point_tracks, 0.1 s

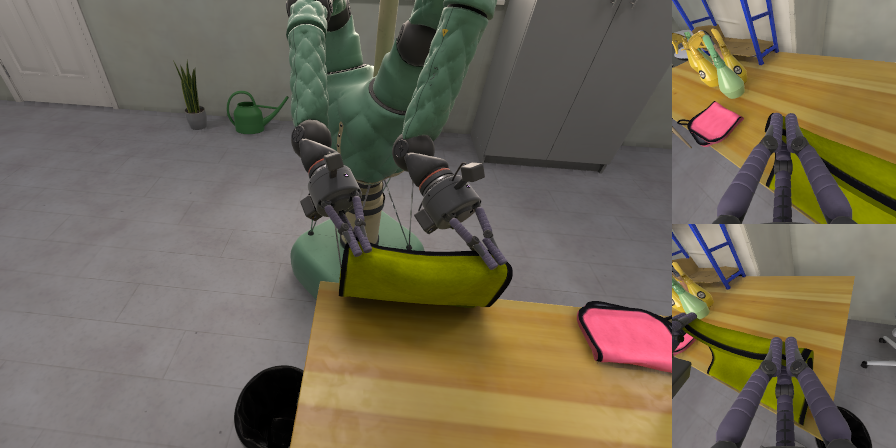R 39 40 581, 35 81 -47, -81 2 -58, 6. L 244 58 565, 42 79 -45, -79 7 -61, 5. Camera 1324, 3 -75 -66
0: (333.4, 189.8, 0.636)
1: (366.0, 247.4, 0.588)
2: (353.4, 248.4, 0.573)
10: (449.5, 201.3, 0.619)
11: (488.4, 261.4, 0.557)
12: (497.1, 259.2, 0.573)

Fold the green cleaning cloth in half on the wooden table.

0: (333.1, 187.6, 0.636)
1: (365.7, 245.0, 0.588)
2: (353.3, 245.9, 0.573)
10: (449.3, 198.9, 0.620)
11: (488.2, 258.7, 0.558)
12: (496.9, 256.6, 0.573)
